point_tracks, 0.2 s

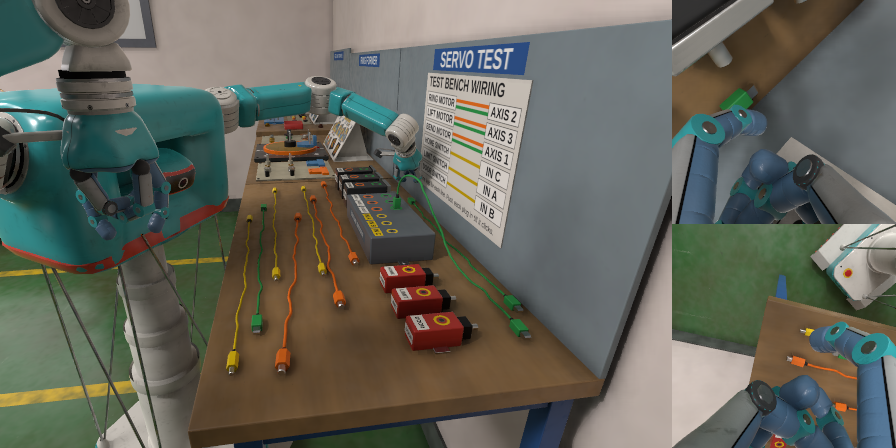R -220 10 408, 0 92 39, 38 -36 85, 0, tips 0 26 79, 32 0 123, 0 32 123, 15 0 92. L 238 -159 1223, 27 44 85, -49 -70 52, 0, tips 0 -25 80, 25 0 123, 0 -25 123, 15 0 94. Base. Camera 1256, 0 -92 -39
0: (102.4, 116.5, 0.361)
1: (120.8, 236.1, 0.400)
2: (136.5, 228.9, 0.417)
3: (0.000, 0.026, 0.079)
4: (0.032, 0.000, 0.123)
5: (0.000, 0.032, 0.123)
6: (0.015, 0.000, 0.092)
10: (405.2, 150.6, 1.121)
11: (407.8, 171.2, 1.229)
12: (411.5, 175.2, 1.218)
13: (0.000, -0.025, 0.080)
14: (0.025, 0.000, 0.123)
15: (0.000, -0.025, 0.123)
16: (0.015, 0.000, 0.094)
base: (0.000, 0.000, 0.000)

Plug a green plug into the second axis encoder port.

0: (102.2, 116.5, 0.362)
1: (120.7, 236.0, 0.400)
2: (136.5, 228.9, 0.417)
3: (0.000, 0.023, 0.084)
6: (0.018, 0.000, 0.085)
10: (405.4, 150.9, 1.121)
11: (408.0, 171.5, 1.229)
12: (411.7, 175.5, 1.218)
13: (0.000, -0.023, 0.085)
16: (0.019, 0.000, 0.086)
